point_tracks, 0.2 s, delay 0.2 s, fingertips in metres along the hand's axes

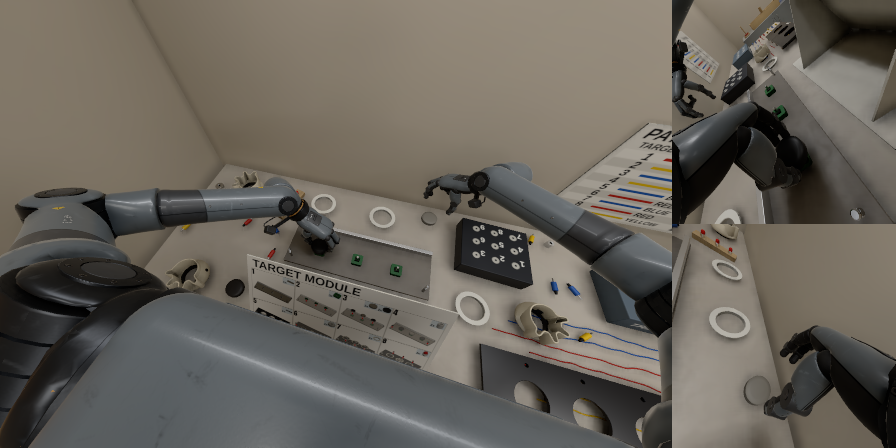R 340 -72 743, 0 54 84, -56 -70 44, 70, tips 16 3 124, 27 90 124, 6 90 125, -13 40 67. L -49 64 709, 0 54 84, -96 -23 15, 45, tips 17 -13 124, 26 -76 124, 6 -73 124, -13 -42 57. Base. Head 17 57. Camera 690, 0 -54 -84
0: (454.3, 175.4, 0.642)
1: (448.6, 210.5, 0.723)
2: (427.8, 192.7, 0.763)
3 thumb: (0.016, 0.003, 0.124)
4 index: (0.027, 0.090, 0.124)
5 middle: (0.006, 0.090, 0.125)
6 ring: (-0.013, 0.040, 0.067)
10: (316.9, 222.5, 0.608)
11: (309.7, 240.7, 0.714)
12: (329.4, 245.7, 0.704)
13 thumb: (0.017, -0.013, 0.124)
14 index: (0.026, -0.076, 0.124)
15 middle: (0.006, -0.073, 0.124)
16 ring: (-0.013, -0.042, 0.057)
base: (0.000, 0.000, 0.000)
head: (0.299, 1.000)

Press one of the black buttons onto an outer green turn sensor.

0: (454.2, 175.4, 0.642)
1: (448.6, 210.5, 0.723)
2: (427.7, 192.6, 0.763)
4 index: (0.028, 0.090, 0.124)
10: (316.9, 223.0, 0.611)
11: (312.0, 241.6, 0.715)
12: (327.2, 245.4, 0.708)
13 thumb: (0.020, -0.045, 0.116)
14 index: (0.025, -0.058, 0.120)
15 middle: (0.006, -0.058, 0.119)
16 ring: (-0.013, -0.041, 0.057)
